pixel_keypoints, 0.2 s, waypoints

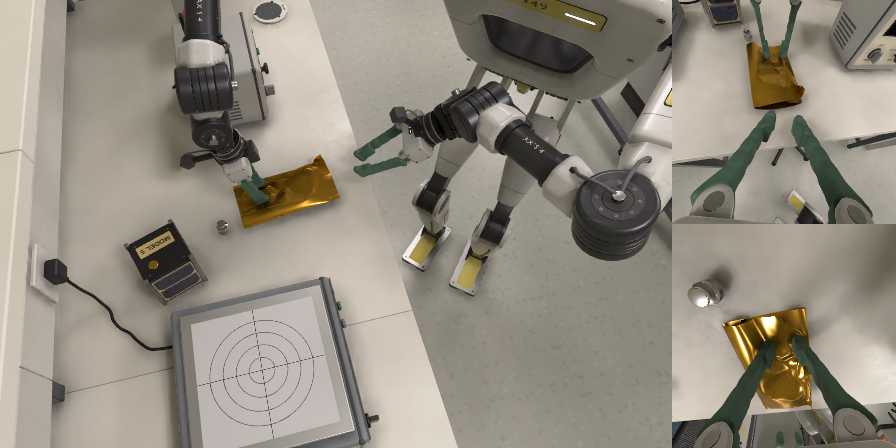R -173 -75 1115, 21 43 88, -28 -83 48, 27. L 58 -134 1088, -75 31 58, 2 -87 49, 26. Camera 951, -2 -49 -87

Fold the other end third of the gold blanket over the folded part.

R402399489424456490420431490 L571374500
